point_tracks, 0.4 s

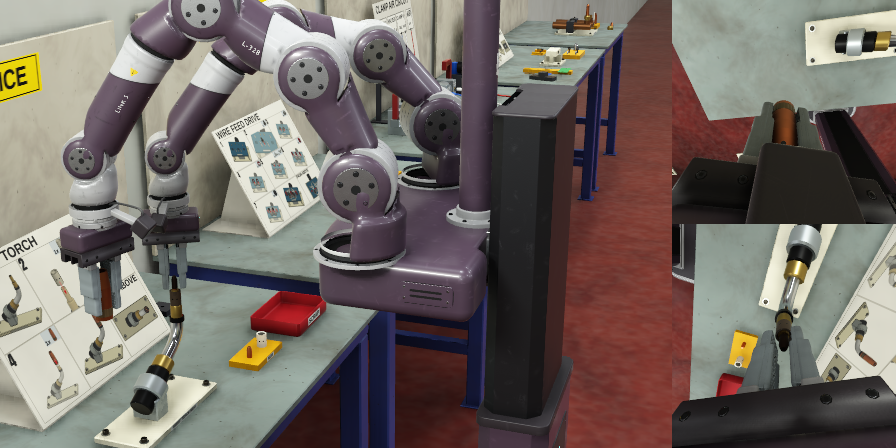R -277 95 1775, 2 95 31, -99 6 -13, 17. L -341 115 1516, 1 95 32, 62 -26 74, 25. Base. Camera 1668, -1 -95 -32
0: (168.5, 212.0, 1.738)
1: (184.2, 278.1, 1.778)
2: (162.2, 279.6, 1.773)
10: (94.8, 223.7, 1.477)
11: (113.8, 296.8, 1.532)
12: (89.5, 306.4, 1.499)
base: (0.000, 0.000, 0.000)

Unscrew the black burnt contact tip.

0: (169.6, 211.9, 1.738)
1: (181.2, 281.2, 1.765)
2: (166.3, 276.3, 1.787)
10: (94.8, 223.4, 1.477)
11: (107.2, 299.2, 1.523)
12: (96.3, 303.5, 1.508)
